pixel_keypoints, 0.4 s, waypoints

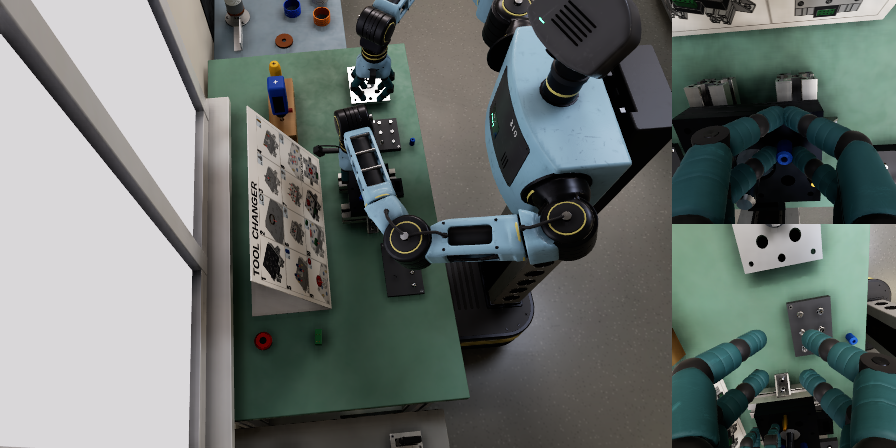R 91 -338 1364, 2 41 91, 100 6 -5, 26, tips 19 -21 131, 19 21 131, -19 21 131, -19 -21 131. L 42 -124 1351, 3 43 90, -1 -90 43, 0, tips 19 5 130, 19 -6 130, -19 -12 130, -19 13 130. Base. Camera 2106, -2 -41 -91

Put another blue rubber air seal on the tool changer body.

R537252499525300500545301499t500500500i500501500m500500500r500500500 L515387501t500492496i500512493m500514494r500486494 B500500500
